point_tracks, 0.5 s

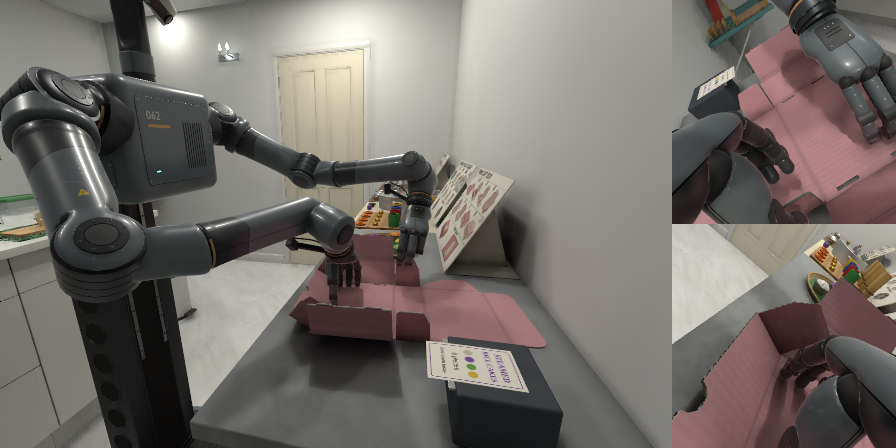R 9 163 742, 4 96 27, 24 -27 93, 90, tips 17 -6 123, 28 99 125, 6 102 124, -17 99 121. L 173 85 783, -12 95 27, 20 -25 95, 37, tips 17 -21 123, 26 -74 124, 6 -75 124, -13 -40 66. Base. Camera 362, -2 -97 -25
0: (337.0, 243.5, 0.709)
1: (333.1, 301.8, 0.690)
2: (343.7, 280.2, 0.793)
3: (0.017, -0.006, 0.123)
4: (0.028, 0.099, 0.125)
5: (0.006, 0.102, 0.124)
6: (-0.017, 0.099, 0.121)
10: (411.2, 210.8, 0.751)
11: (402.5, 252.3, 0.810)
12: (402.7, 260.1, 0.756)
13: (0.017, -0.021, 0.123)
14: (0.026, -0.074, 0.124)
15: (0.006, -0.075, 0.124)
16: (-0.013, -0.040, 0.066)
base: (0.000, 0.000, 0.000)

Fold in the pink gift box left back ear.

0: (337.2, 247.9, 0.710)
1: (332.6, 306.4, 0.689)
2: (343.4, 284.4, 0.793)
3: (0.017, -0.007, 0.124)
5: (0.006, 0.100, 0.125)
6: (-0.018, 0.100, 0.121)
10: (411.3, 218.4, 0.752)
11: (402.6, 260.4, 0.803)
12: (402.9, 266.2, 0.766)
13: (0.017, -0.027, 0.123)
14: (0.025, -0.064, 0.125)
15: (0.006, -0.066, 0.124)
